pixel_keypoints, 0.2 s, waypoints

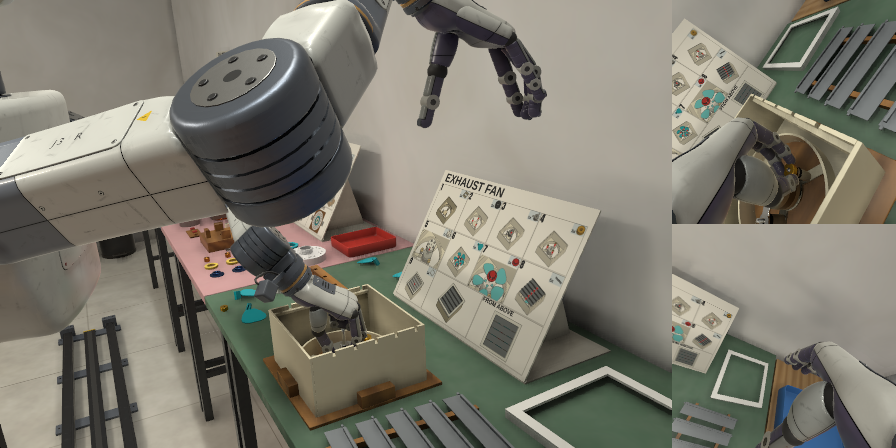R 160 -129 669, 8 95 29, 98 -13 14, 96, tips 15 -12 123, 21 106 124, 4 106 125, -13 107 122, -28 104 102. L 8 212 958, 12 93 36, -99 10 7, 7, tips 17 -36 124, 23 -61 126, 5 -56 125, -9 -40 58, -21 -40 53. Base. Camera 1346, -8 -95 -29

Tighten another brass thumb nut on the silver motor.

R635168500t500500500 L493592503499688503509691495t501478491i498513495m500508496r499499499l500499499
